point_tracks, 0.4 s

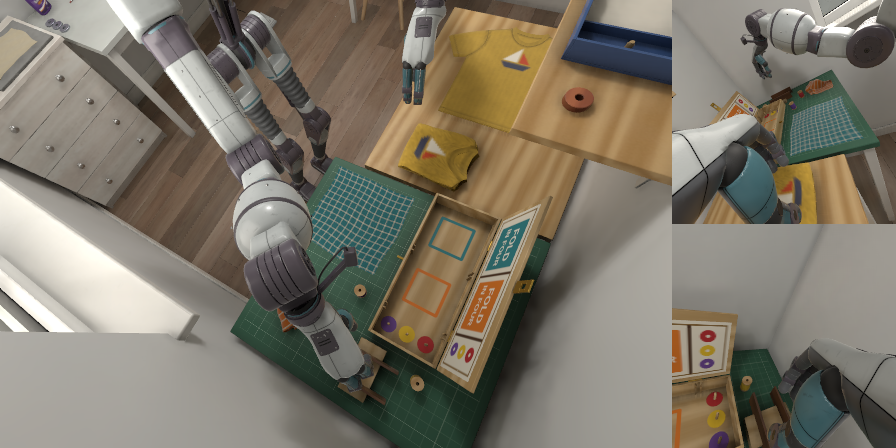R 40 232 611, 30 29 91, 28 88 -38, 46, tips 22 25 153, 30 90 154, 6 91 154. L 196 -352 804, 15 41 90, 17 -91 38, 56, tips 21 -20 153, 30 -96 155, 6 -96 154. Base. Camera 1666, -17 -33 -93
0: (337.6, 346.7, 0.502)
1: (350.5, 325.8, 0.623)
2: (360.9, 360.5, 0.599)
3: (0.022, 0.025, 0.153)
4: (0.030, 0.090, 0.154)
5: (0.006, 0.091, 0.154)
10: (415.5, 41.3, 0.696)
11: (413.1, 74.2, 0.819)
12: (410.8, 96.2, 0.789)
13: (0.021, -0.020, 0.153)
14: (0.030, -0.096, 0.155)
15: (0.006, -0.096, 0.154)
base: (0.000, 0.000, 0.000)

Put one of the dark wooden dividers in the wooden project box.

0: (334.7, 343.8, 0.532)
1: (356.7, 330.9, 0.644)
2: (357.7, 356.7, 0.627)
3: (0.022, 0.034, 0.153)
4: (0.030, 0.081, 0.154)
5: (0.006, 0.080, 0.154)
10: (415.7, 40.9, 0.695)
11: (413.4, 73.9, 0.818)
12: (411.0, 95.9, 0.789)
14: (0.030, -0.095, 0.155)
15: (0.006, -0.096, 0.155)
